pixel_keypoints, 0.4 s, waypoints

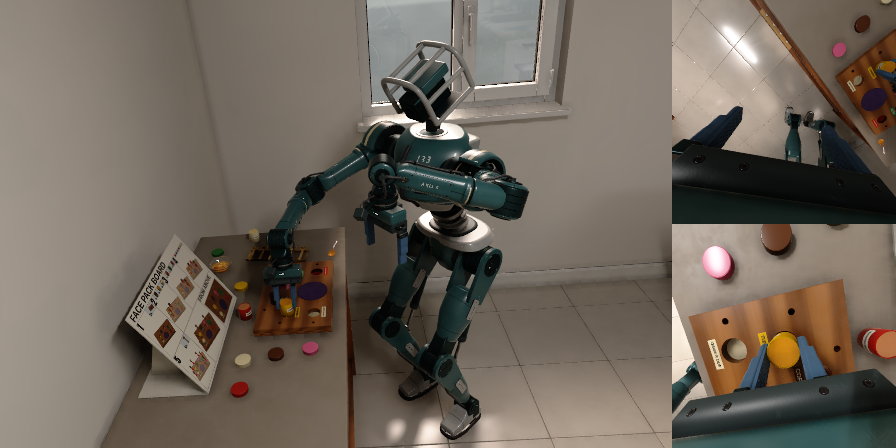R -153 247 1592, 8 97 23, -100 7 4, 38. L 122 61 1268, 9 88 47, -57 -35 75, 110. Base. Camera 1017, -9 -88 -47

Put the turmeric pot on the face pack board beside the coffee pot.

R447567502458621502442622502 L546470500 B500500500
